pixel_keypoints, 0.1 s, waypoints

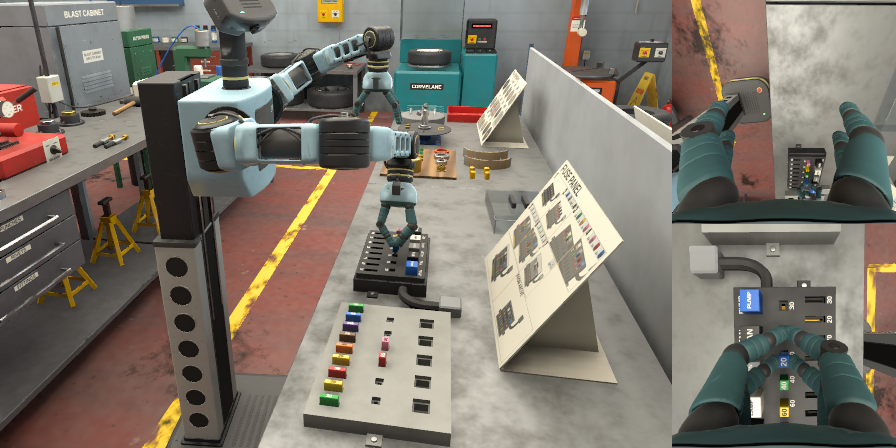R 135 38 1212, -8 100 -2, -98 -7 18, 0, tips 19 -2 129, 19 6 132, -19 10 131, -19 -11 130. L 119 -312 1560, 1 91 41, 98 7 -18, 112, tips 19 66 131, 19 -66 131, -19 -66 131, -19 66 131. Base. Camera 1473, -1 -92 -40

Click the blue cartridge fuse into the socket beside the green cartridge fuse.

R562448501562526501553525501t500525482i500459464m500461470r500539470 L540278500562342500517339501 B500500500
